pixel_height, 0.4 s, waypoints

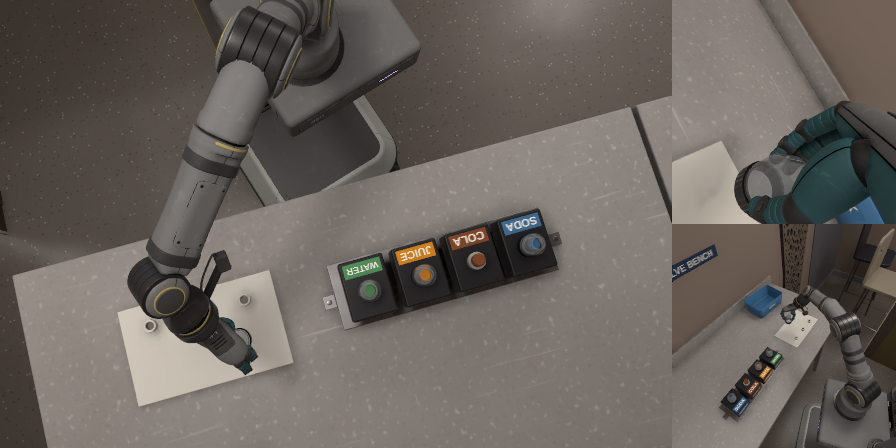R -147 955 -52, 0 100 0, 59 0 -80, 30, tips 13 16 104, 18 58 105, 3 59 105. Base. Camera 1094, 0 99 14, 100 0 0

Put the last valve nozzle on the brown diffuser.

R292322168500455500485t501515497i499490497m500495498 B500500500
